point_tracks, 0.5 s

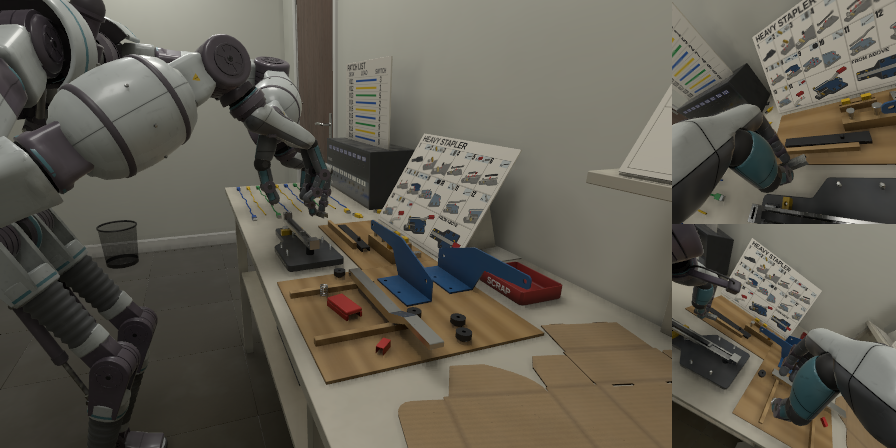R -87 -58 798, 0 95 30, 93 -11 34, 41, tips 21 27 153, 30 88 154, 5 89 154. L -49 -45 1135, 6 95 32, -69 27 -67, 1, tips 20 -40 153, 25 -68 155, 8 -56 79. Camera 385, 0 -96 -30
0: (286.7, 127.9, 0.762)
1: (273.3, 193.9, 0.788)
2: (304.4, 191.2, 0.808)
3: (0.021, 0.027, 0.153)
4: (0.030, 0.088, 0.154)
5: (0.005, 0.089, 0.154)
10: (313.4, 162.1, 1.097)
11: (314.2, 207.2, 1.128)
12: (319.8, 205.2, 1.142)
13: (0.020, -0.040, 0.153)
14: (0.025, -0.068, 0.155)
15: (0.008, -0.056, 0.079)

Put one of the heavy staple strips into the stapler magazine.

0: (286.9, 127.9, 0.762)
1: (273.5, 193.9, 0.788)
2: (304.5, 191.2, 0.808)
3: (0.021, 0.028, 0.153)
4: (0.030, 0.089, 0.155)
5: (0.005, 0.088, 0.154)
10: (287.1, 161.7, 1.107)
11: (288.9, 206.4, 1.138)
12: (295.7, 205.0, 1.147)
13: (0.024, -0.053, 0.150)
14: (0.027, -0.057, 0.151)
15: (0.009, -0.055, 0.080)
